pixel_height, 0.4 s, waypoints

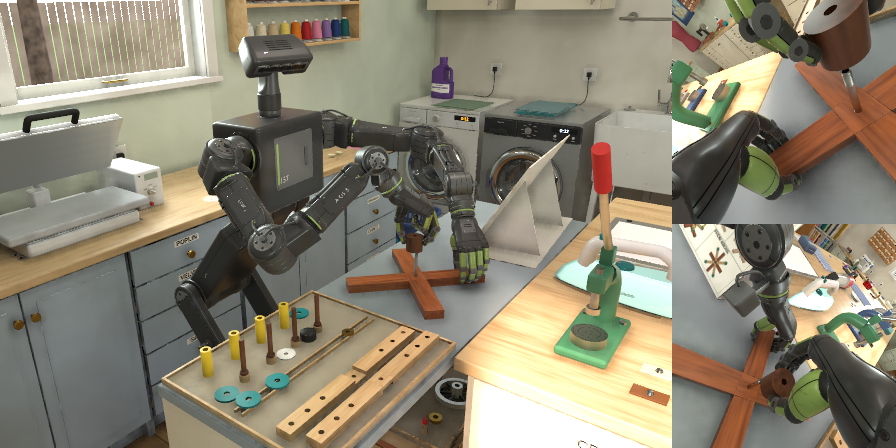R 178 535 1268, 0 100 -1, 100 0 -2, 32, tips 16 21 124, 25 69 126, 7 68 125, -10 42 56, -22 42 51. L 298 642 1296, 0 100 0, -11 0 99, 39, tips 16 -19 125, 21 -72 125, 4 -73 125, -12 -72 122, -28 -70 109. Base. Camera 663, -1 36 93, 100 2 0

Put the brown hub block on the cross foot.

R418238123500497500485t501518495i498490498m500491497r500500500l501499500 L460272020500500500485t502482497i500514497m500502499r500503499l500500500 B500500500
